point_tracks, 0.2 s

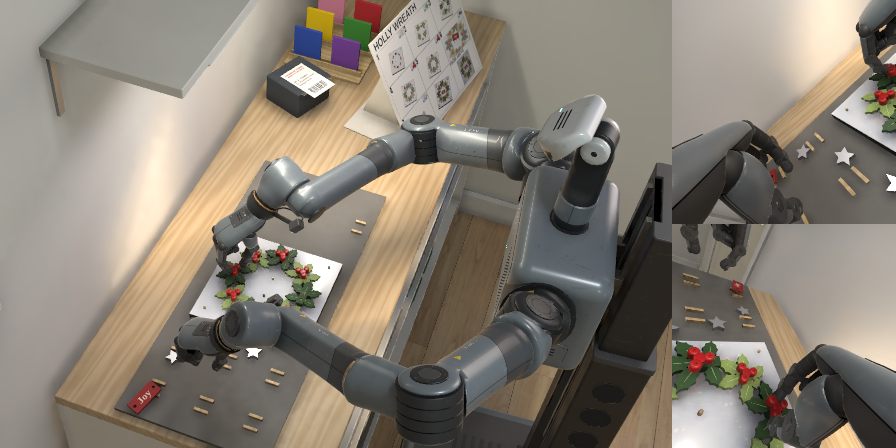R -206 81 1848, -8 69 72, -93 21 -31, 7, tips 17 29 123, 25 61 125, 6 45 64, -14 42 57. L -237 243 1641, -7 68 73, 89 37 -26, 17, tips 17 -23 123, 26 -69 125, 6 -44 74, -13 -40 67. Base. Camera 1486, 7 -68 -73
0: (233.8, 222.1, 1.762)
1: (240.2, 261.4, 1.852)
2: (227.3, 264.4, 1.844)
3: (0.017, 0.029, 0.123)
4: (0.025, 0.061, 0.125)
5: (0.006, 0.045, 0.064)
6: (-0.014, 0.042, 0.057)
10: (201.6, 317.5, 1.553)
11: (212.6, 361.8, 1.636)
12: (195.3, 353.4, 1.646)
13: (0.017, -0.023, 0.123)
14: (0.026, -0.069, 0.125)
15: (0.006, -0.044, 0.074)
16: (-0.013, -0.040, 0.067)
base: (0.000, 0.000, 0.000)

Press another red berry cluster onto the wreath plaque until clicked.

0: (233.8, 222.9, 1.763)
1: (238.4, 262.5, 1.853)
2: (228.9, 264.7, 1.846)
3: (0.021, 0.044, 0.119)
4: (0.024, 0.049, 0.121)
6: (-0.013, 0.042, 0.058)
10: (201.7, 317.6, 1.553)
11: (212.7, 361.8, 1.636)
12: (195.4, 353.5, 1.646)
14: (0.025, -0.069, 0.125)
15: (0.006, -0.044, 0.075)
